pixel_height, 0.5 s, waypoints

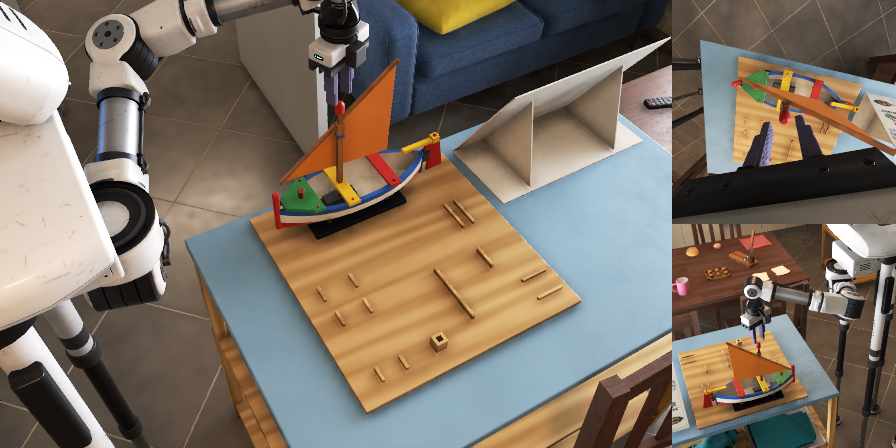R 1 740 954, -1 100 1, 59 -1 80, 32. Base. Camera 1073, 0 76 66, 100 1 0

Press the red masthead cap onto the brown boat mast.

R353083387500501500549 B500500500
